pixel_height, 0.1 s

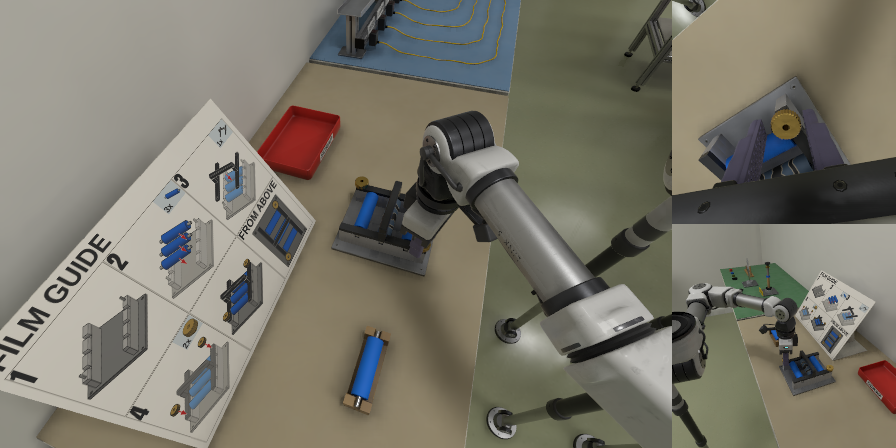R 133 507 307, 0 100 0, -64 0 -77, 37. Base. Camera 576, -3 82 56, 100 4 0

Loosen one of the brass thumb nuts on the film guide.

R422240070500553500500 B500500500
